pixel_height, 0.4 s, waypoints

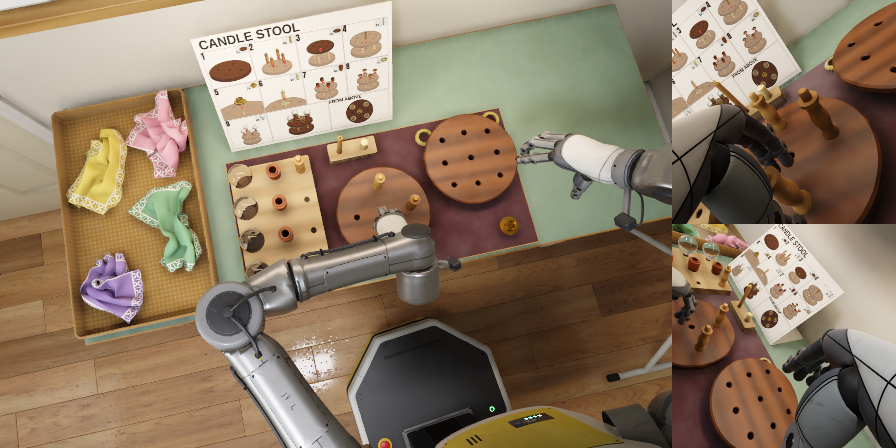R 414 826 242, 0 100 0, -74 0 68, 104, tips 9 -10 133, 25 112 135, 6 113 135, -11 113 131. L 135 1017 157, 0 100 2, 30 2 -95, 48, tips 13 -18 134, 26 -83 136, 7 -83 135, -11 -44 71. Base. Camera 1087, 0 98 18, 100 0 0

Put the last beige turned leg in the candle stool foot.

R548175262500500500500m500500500 L391223160500500500499t500500500i500500500m500500500r500500500 B500500500
